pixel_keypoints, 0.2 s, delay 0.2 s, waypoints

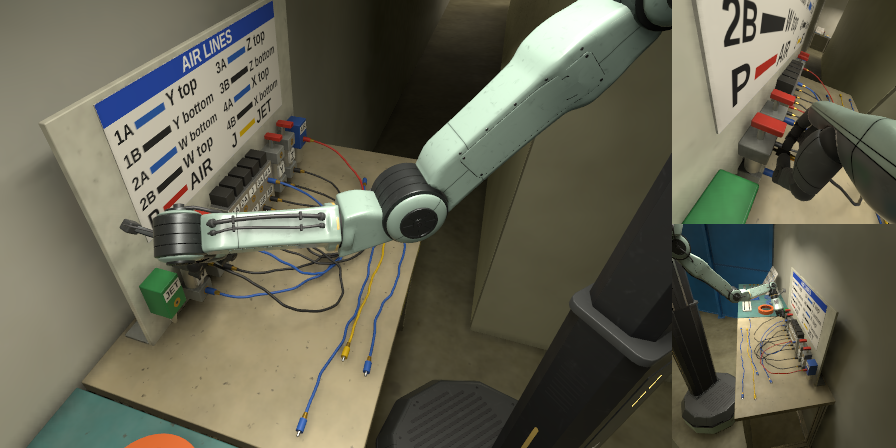R -261 82 867, -28 64 71, 36 -61 70, 0, tips 23 44 128, 24 69 130, 8 54 76, -14 51 67. Base. Camera 762, 0 -76 -66

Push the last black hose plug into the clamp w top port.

R370500503363563501372551506t503520489i504480486m500500499r500500500 B500500500
